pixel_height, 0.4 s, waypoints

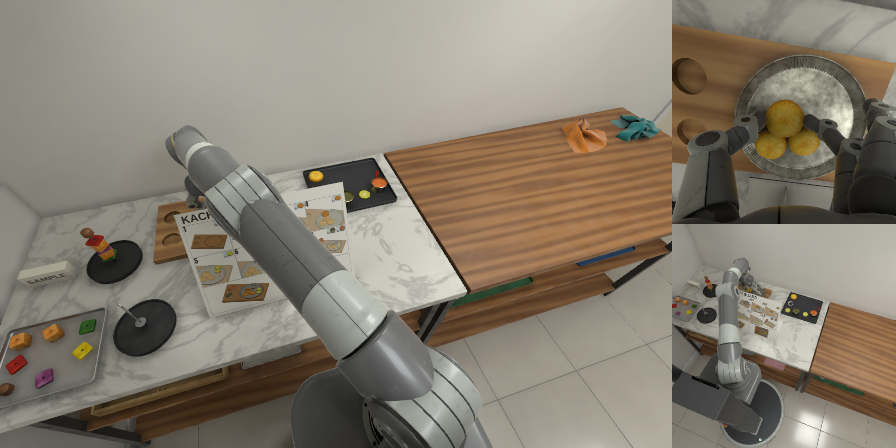R -393 757 702, -8 98 18, 93 1 38, 49, tips 0 -36 176, 30 107 170, 0 36 178, -30 111 168. Base. Camera 827, 0 77 64, 100 0 0

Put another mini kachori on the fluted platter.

R216205069500500500485t500506499i500500500m500492499r500504498 B500500500
